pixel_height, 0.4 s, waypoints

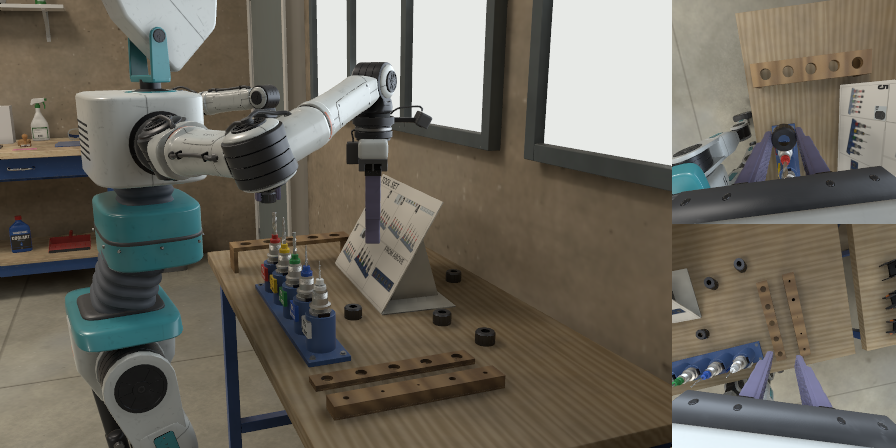R 61 287 1100, 0 100 0, -6 0 -100, 40. L -185 339 1707, 0 100 0, 94 0 35, 42. Base. Camera 580, 0 24 97, 100 1 0

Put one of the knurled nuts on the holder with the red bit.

R372232293 L271189271499499500490 B500500500
